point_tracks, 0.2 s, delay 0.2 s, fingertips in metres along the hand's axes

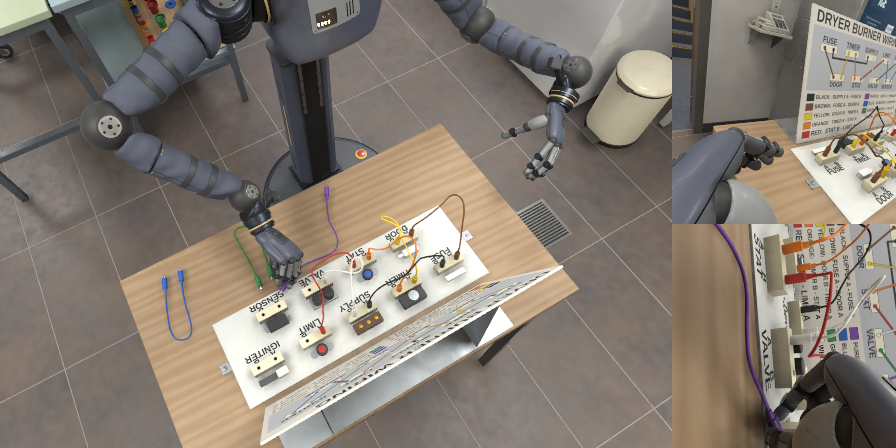R -119 136 1187, -9 92 38, 91 23 -33, 0, tips 15 36 124, 16 58 126, 7 44 68, -10 42 60, -22 41 55. L 421 -165 1182, -74 52 43, -27 -81 53, 96, tips 15 12 123, 21 -106 124, 4 -106 125, -13 -107 122, -28 -104 102. Camera 1131, -4 -46 -89
0: (286.6, 234.6, 1.141)
1: (280.0, 280.4, 1.190)
2: (287.7, 282.7, 1.183)
3 thumb: (0.015, 0.036, 0.124)
4 index: (0.016, 0.058, 0.126)
5 middle: (0.007, 0.044, 0.068)
6 ring: (-0.010, 0.042, 0.060)
7 little: (-0.022, 0.041, 0.055)
10: (564.6, 120.6, 1.131)
11: (505.5, 134.3, 1.213)
12: (528.2, 170.9, 1.152)
13 thumb: (0.015, 0.012, 0.123)
14 index: (0.021, -0.106, 0.124)
15 middle: (0.004, -0.106, 0.125)
16 ring: (-0.013, -0.107, 0.122)
17 little: (-0.028, -0.104, 0.102)

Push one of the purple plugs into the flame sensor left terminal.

0: (286.2, 235.6, 1.145)
1: (280.7, 282.0, 1.192)
2: (288.3, 284.0, 1.185)
3 thumb: (0.016, 0.040, 0.123)
4 index: (0.017, 0.054, 0.124)
6 ring: (-0.010, 0.042, 0.061)
7 little: (-0.021, 0.041, 0.054)
10: (564.6, 120.6, 1.131)
11: (505.5, 134.4, 1.213)
12: (528.3, 171.0, 1.152)
